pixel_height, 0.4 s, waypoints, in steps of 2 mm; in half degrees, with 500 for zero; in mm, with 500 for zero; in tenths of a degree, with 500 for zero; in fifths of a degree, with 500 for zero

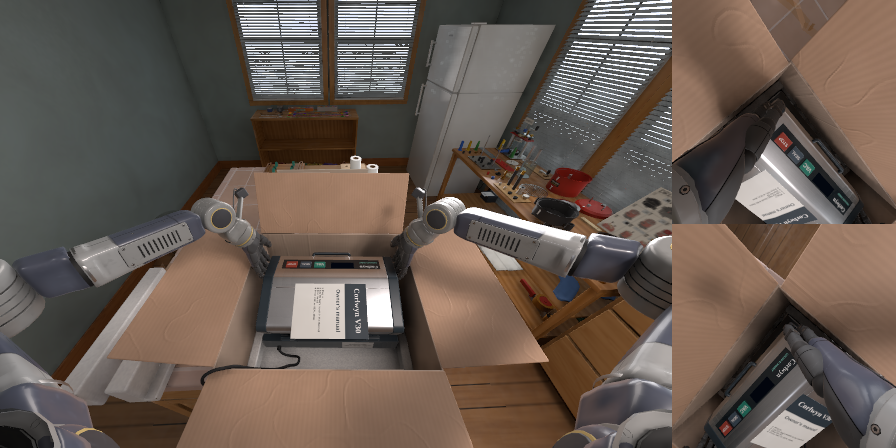R 110 494 430, -86 50 12, 51 83 21, 35, tips 56 104 74, 28 148 90, 5 158 96, -18 150 91, -41 126 79. L -139 495 431, 86 50 12, 51 -83 -21, 33, tips 55 -104 74, 28 -148 92, 6 -157 97, -17 -149 93, -41 -127 80. Base. Head 0 41. Camera 1673, 0 66 75, 100 0 0

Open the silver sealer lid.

R372250619504499505484t501500500i499488514m499490511r501490511l501497504 L287250619504501494486t500500500i499510512m498510511r499509511l501510512 B500500500 E500500
